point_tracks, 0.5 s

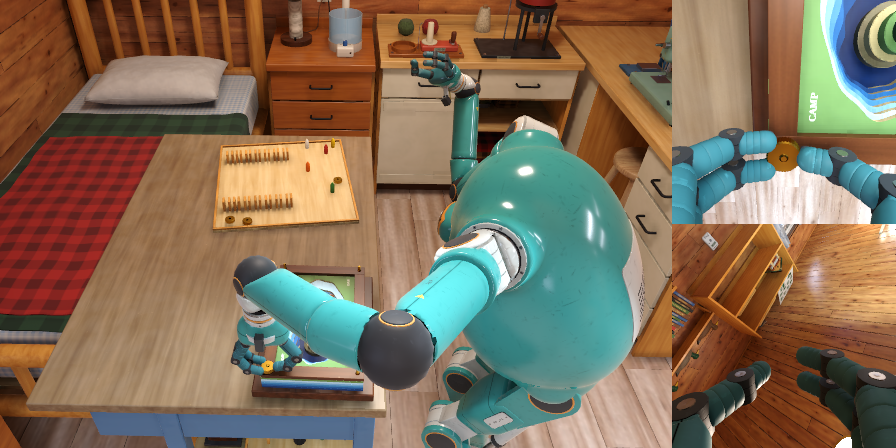R 220 -418 1452, -67 -13 -73, 74 -6 -67, 20, tips 0 -20 145, 12 18 147, -12 18 147. L -126 269 1047, 0 78 62, 100 4 -6, 14, tips 0 18 129, 12 -13 131, -12 -13 131. Base. Camera 1765, 0 -78 -62
0: (445.3, 75.7, 1.539)
1: (414.0, 62.6, 1.465)
2: (427.3, 58.6, 1.438)
3: (0.000, -0.020, 0.145)
4: (0.012, 0.018, 0.147)
5: (-0.012, 0.018, 0.147)
10: (261.7, 324.8, 0.972)
11: (276.4, 368.7, 1.046)
12: (258.1, 367.6, 1.048)
13: (0.000, 0.018, 0.129)
14: (0.012, -0.013, 0.131)
15: (-0.012, -0.013, 0.131)
base: (0.000, 0.000, 0.000)

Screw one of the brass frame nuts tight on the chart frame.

0: (445.3, 75.8, 1.539)
1: (414.0, 62.6, 1.465)
2: (427.3, 58.6, 1.438)
10: (261.8, 324.7, 0.973)
11: (272.6, 368.4, 1.047)
12: (261.9, 368.0, 1.048)
13: (0.000, 0.004, 0.122)
14: (0.012, 0.000, 0.123)
15: (-0.012, -0.001, 0.124)
